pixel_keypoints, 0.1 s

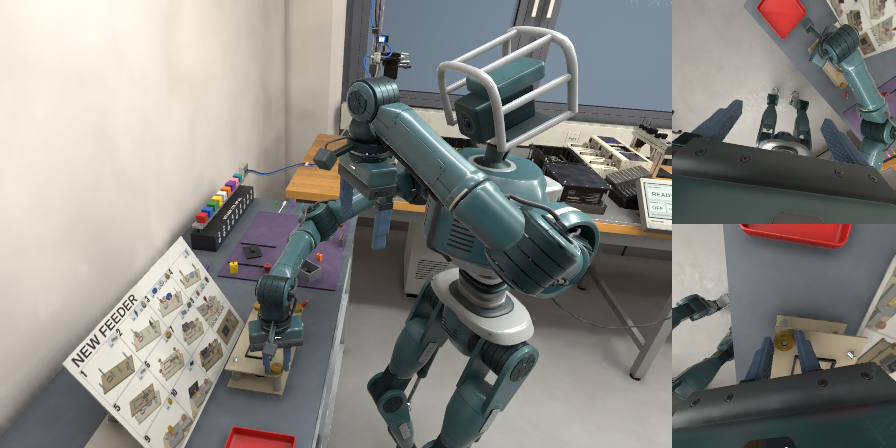R -132 316 951, -4 88 48, -97 7 -22, 31. L 43 1 724, -5 87 48, -41 -46 79, 110. Base. Camera 824, 5 -87 -48

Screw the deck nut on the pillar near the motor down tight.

R439648500450702509431718490 L530399500 B500500500
